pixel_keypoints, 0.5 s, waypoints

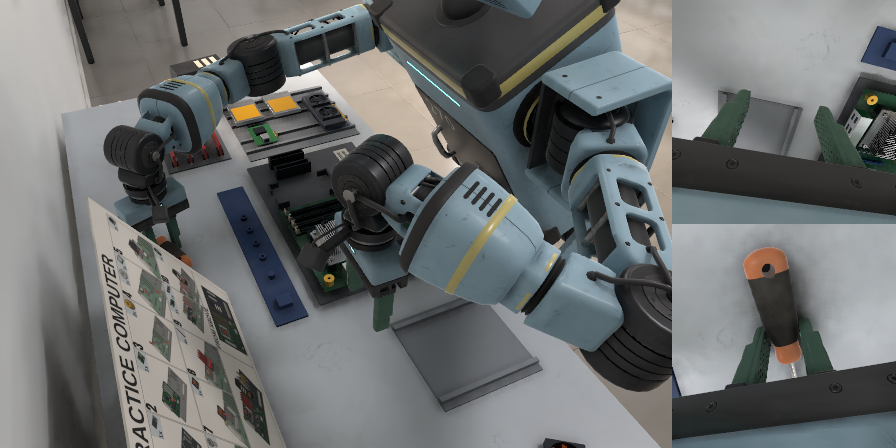R -312 42 1038, 5 77 64, -74 45 -49, 30. L 43 102 754, 1 75 66, -40 -60 69, 67. Base. Camera 732, -2 -75 -66

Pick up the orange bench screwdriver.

R310439486332516480322524494 L529503504512566506541635509 B499500500
